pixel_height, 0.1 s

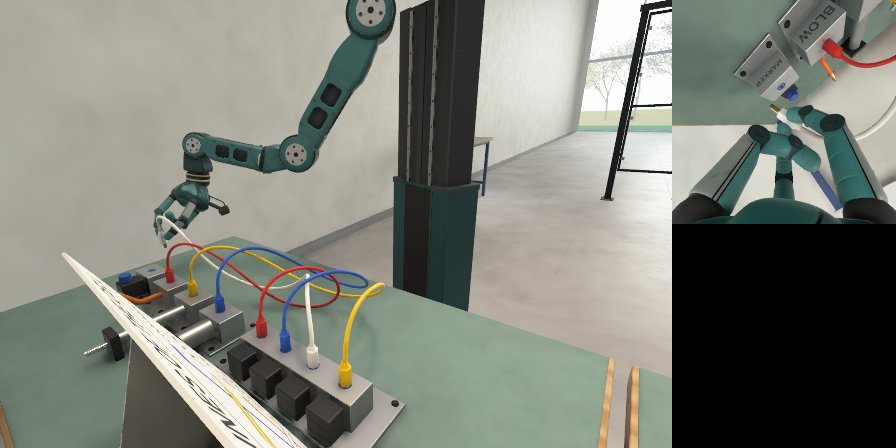R -432 266 806, -38 67 -64, -17 -73 -66, 20, tips 0 29 104, 11 6 152, -12 7 152. Base. Camera 387, -1 30 95, 100 4 0

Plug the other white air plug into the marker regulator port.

R158240114478515497485t500500501i488494494m512493494 B500500500
